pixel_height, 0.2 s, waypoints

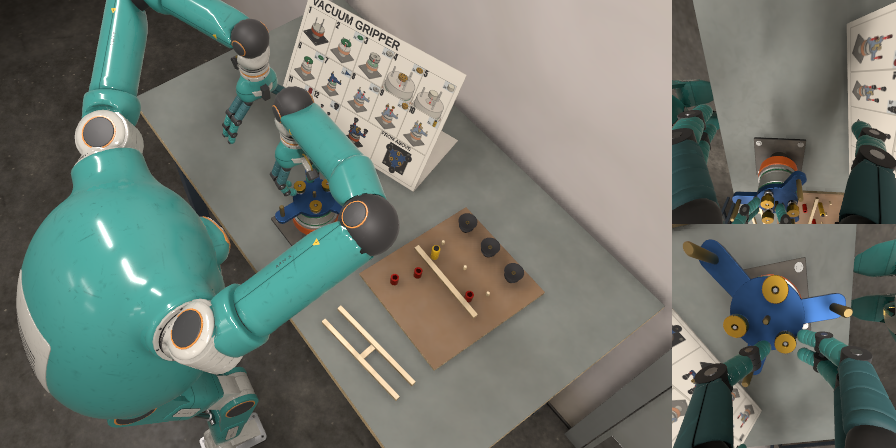R -80 1128 770, 0 100 0, -88 0 -48, 29, tips 0 -23 145, 12 22 147, -12 22 147. L -168 1120 931, -1 100 0, 82 1 57, 126, tips 0 84 140, 12 -83 141, -12 -83 141. Base. Camera 1284, 0 86 51, 100 0 0

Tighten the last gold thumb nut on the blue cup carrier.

R299180156500402500499t500500500i500500500m500500500 L261118164500500500500t500501499i500501500m500500500 B500500500
